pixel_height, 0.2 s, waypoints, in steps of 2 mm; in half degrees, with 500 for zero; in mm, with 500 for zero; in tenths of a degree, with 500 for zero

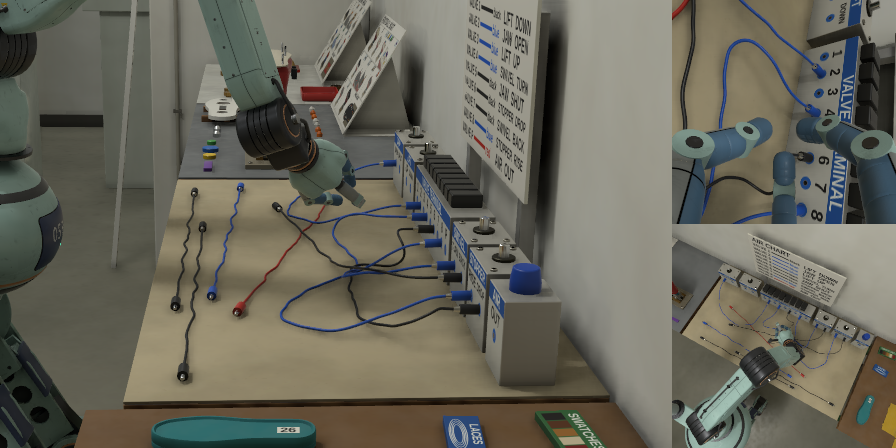R 26 453 1753, 46 56 69, 84 -53 -14, 22, tips 0 -19 147, 17 10 147, -17 10 147. Base. Camera 1344, 1 28 96, 100 -2 0

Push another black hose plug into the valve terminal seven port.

R335186445496485504501t500500500i500500500m499500500 B500499500
